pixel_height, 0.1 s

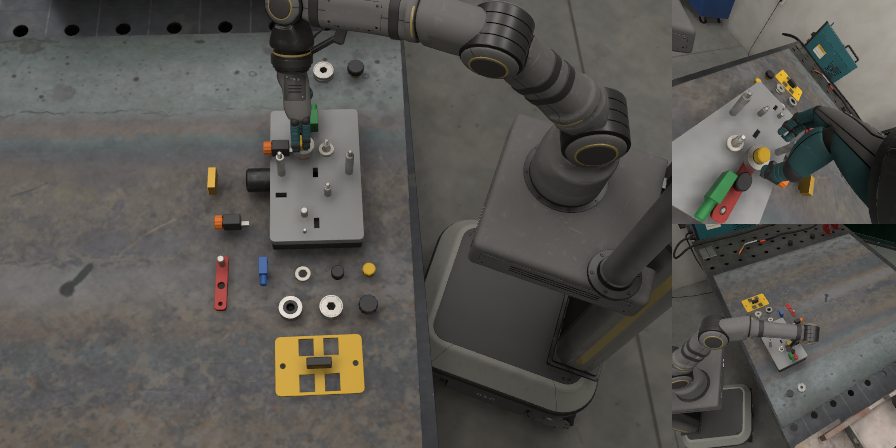R -48 1093 685, 0 100 0, 0 0 -100, 47, tips 13 10 105, 20 69 106, 5 69 106. Base. Camera 1215, 1 91 42, 100 -1 0

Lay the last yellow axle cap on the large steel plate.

R301129118500500500499t500502500i500499500m500499500 B500500500
